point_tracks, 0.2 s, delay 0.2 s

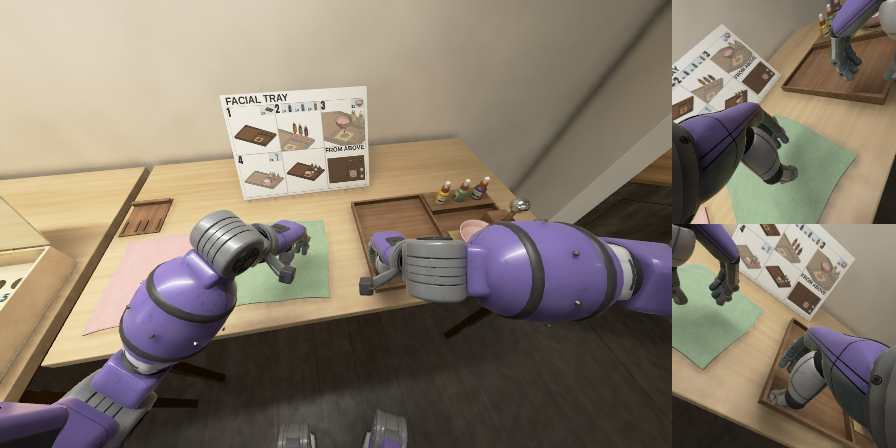R 92 98 488, 0 63 77, -12 -77 63, 38, tips 15 20 124, 21 73 125, 4 73 125, -13 74 122. L -90 80 505, 0 64 77, -36 72 -60, 37, tips 15 -21 124, 21 -73 125, 4 -73 125, -13 -74 122. Base. Head 3 51. Camera 520, 0 -63 -77
0: (387.2, 235.4, 0.396)
1: (380.8, 280.2, 0.470)
2: (374.3, 256.4, 0.507)
3: (0.015, 0.020, 0.124)
4: (0.021, 0.073, 0.125)
5: (0.004, 0.073, 0.125)
6: (-0.013, 0.074, 0.122)
10: (286.3, 224.6, 0.413)
11: (289.1, 269.0, 0.488)
12: (301.1, 248.4, 0.523)
13: (0.015, -0.021, 0.124)
14: (0.021, -0.073, 0.125)
15: (0.004, -0.073, 0.125)
16: (-0.013, -0.074, 0.122)
base: (0.000, 0.000, 0.000)
head: (0.049, 0.883)

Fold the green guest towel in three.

0: (387.5, 235.6, 0.395)
1: (380.9, 280.3, 0.470)
2: (374.5, 256.6, 0.506)
3: (0.014, 0.020, 0.124)
4: (0.021, 0.074, 0.125)
6: (-0.013, 0.073, 0.122)
10: (286.6, 224.8, 0.413)
11: (289.2, 269.2, 0.488)
12: (301.1, 248.6, 0.522)
15: (0.004, -0.074, 0.125)
16: (-0.013, -0.075, 0.122)
base: (-0.029, 0.036, 0.170)
